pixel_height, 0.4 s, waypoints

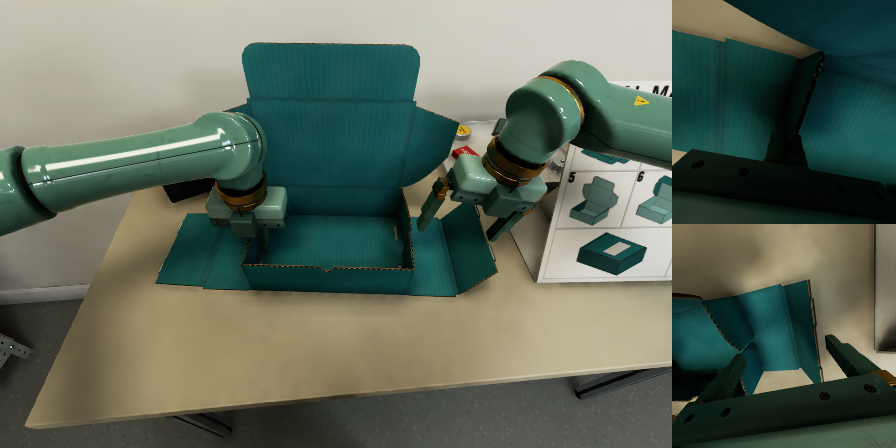R 195 380 312, -19 98 1, 98 19 -3, 110. L -132 440 323, 0 100 0, 100 0 -3, 3. Base. Head 0 50. Camera 455, 0 77 64, 100 0 0

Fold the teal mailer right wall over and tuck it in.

R457226073500500500500 L261247002500500500498 B500500500
